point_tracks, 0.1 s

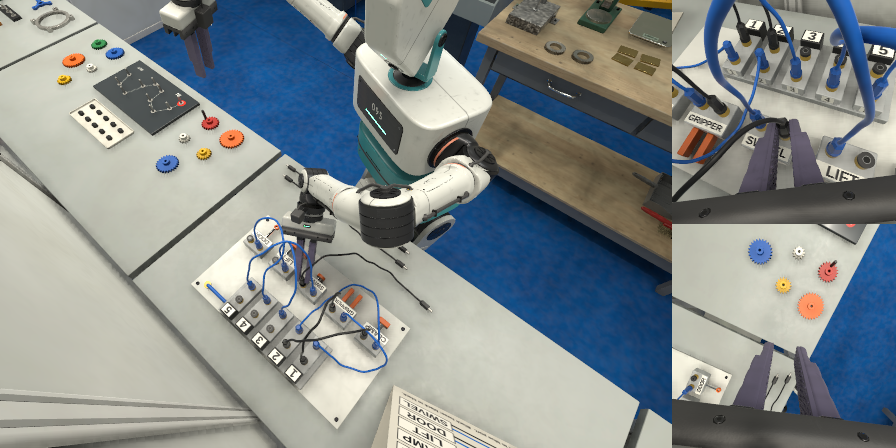R -330 -394 848, -12 45 88, 39 -80 46, 27. L -87 138 890, -14 93 34, -98 -18 10, 14. Base. Camera 1767, 0 -49 -87
0: (191.5, 19.2, 0.742)
1: (198.3, 71.8, 0.837)
2: (208.8, 60.9, 0.859)
10: (307.0, 233.7, 0.849)
11: (295.8, 274.2, 0.892)
12: (308.4, 276.8, 0.888)
base: (0.000, 0.000, 0.000)

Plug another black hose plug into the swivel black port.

0: (191.5, 19.3, 0.742)
1: (198.2, 71.8, 0.837)
2: (208.8, 60.9, 0.859)
10: (307.3, 234.6, 0.852)
11: (298.8, 275.3, 0.896)
12: (306.3, 276.8, 0.894)
